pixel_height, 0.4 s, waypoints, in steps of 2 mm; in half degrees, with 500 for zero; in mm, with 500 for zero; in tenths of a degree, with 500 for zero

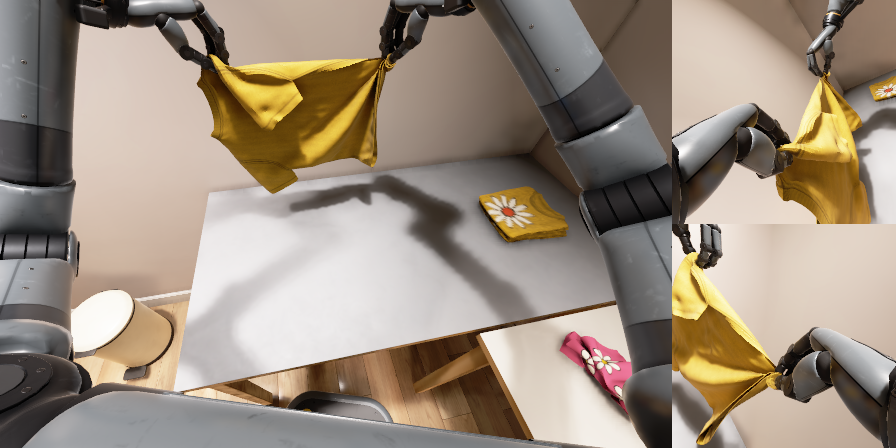R 114 182 586, -22 94 26, -61 -34 71, 0, tips 17 41 122, 24 57 124, 6 56 124, -13 53 121. L -221 177 522, 29 92 28, -64 40 -66, 0, tips 17 -41 122, 24 -58 124, 6 -58 124, -13 -53 121. Base. Camera 1405, 0 78 63, 100 0 0

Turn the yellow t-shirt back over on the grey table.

R385048607504500504500t501509497i499492497m500498499r500500500 L214056610501501500500t502491497i499508497m500504498r500499500 B500500500
